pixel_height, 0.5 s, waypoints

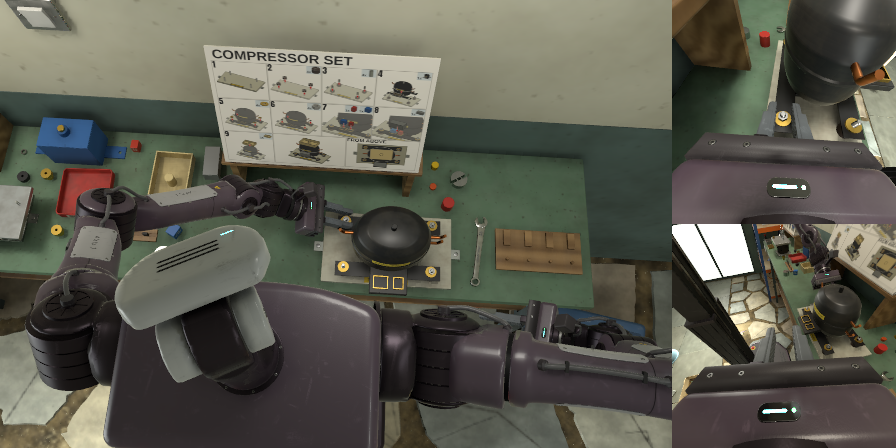R 275 1089 171, -89 40 23, 26 0 97, 24. L 25 1281 447, 85 53 -3, -4 0 -100, 21. Base. Camera 1339, 0 95 32, 100 0 0

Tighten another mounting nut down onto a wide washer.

R484325250500500500500 L345218057500473500500 B500500500
